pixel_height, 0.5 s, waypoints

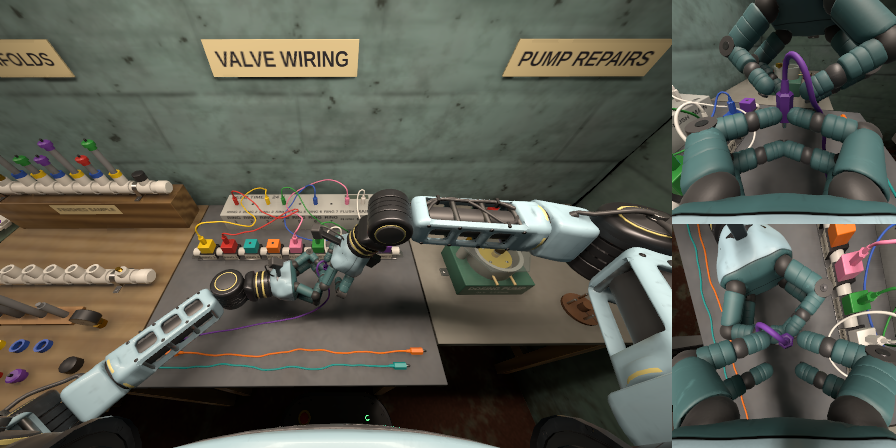R -14 451 250, -44 90 7, 21 2 98, 22, tips 19 -19 109, 19 19 109, -19 19 109, -19 -19 109. L -13 471 257, 98 4 19, 19 2 -98, 3, tips 19 10 109, 19 -9 109, -19 -5 106, -19 5 106. Base. Head 0 49. Camera 591, 0 75 66, 100 0 0

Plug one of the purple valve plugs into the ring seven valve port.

R330273134499513477499t500499501i500500500m500500500r500500500 L329273121500500499497t500483484i500523474m500518480r500482480 B500500500
